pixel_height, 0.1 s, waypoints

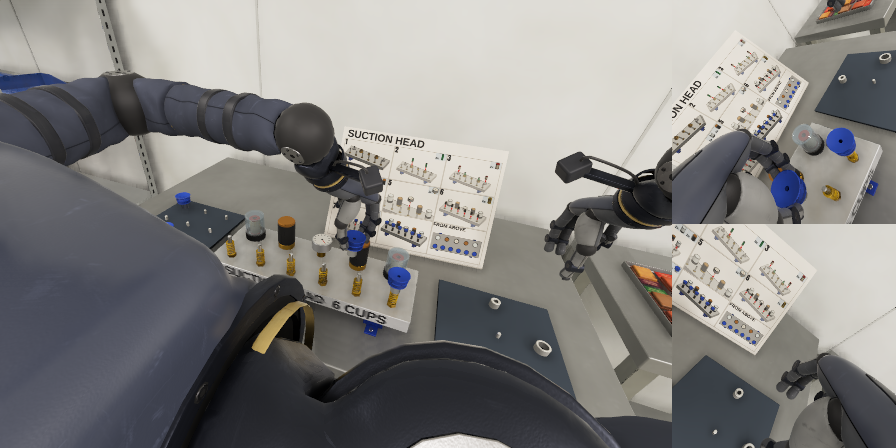R 384 282 371, 0 100 0, 33 0 95, 52, tips 15 13 124, 24 80 126, 6 80 126, -10 40 66, -21 39 60. L 58 314 430, 0 100 0, -75 -1 -67, 30, tips 15 -24 124, 24 -69 126, 6 -68 125, -10 -43 56, -22 -41 51. Base. Camera 489, 5 55 83, 100 -8 0

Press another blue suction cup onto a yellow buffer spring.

R561257207500501500500t500500500i500500500m500500500r500500499l500500499 L363252153500501500486t501480495i499510498m500509497r500501500l501501501 B500500500
